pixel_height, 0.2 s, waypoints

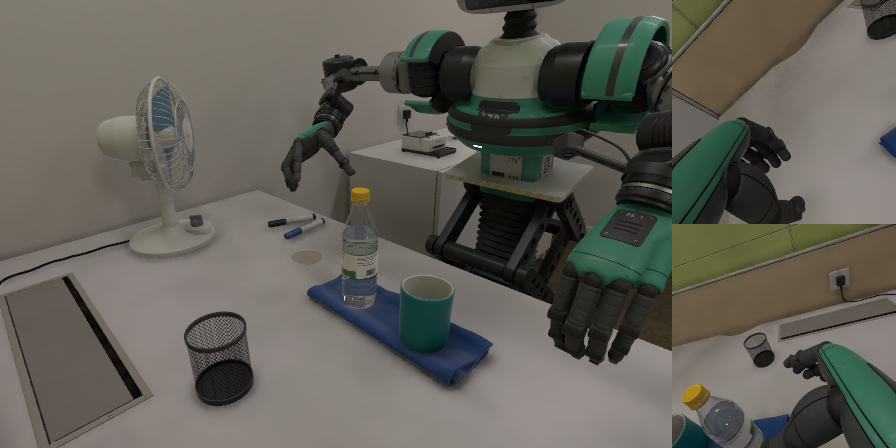R -33 220 760, 32 61 -73, -91 0 -41, 96, tips 15 -10 124, 21 103 125, 4 104 125, -13 104 122, -28 103 103. L 251 280 352, 0 100 0, 79 0 61, 42, tips 15 -18 124, 21 -75 125, 4 -75 125, -13 -75 122, -27 -78 109. Camera 441, -1 39 92, 100 3 0

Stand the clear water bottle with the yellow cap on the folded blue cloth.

R320172222500500500500t500500500i500500500m500501500r500501500l500500500 L580328160500500500501t500500500i500500500m500500499r500500500l499500500
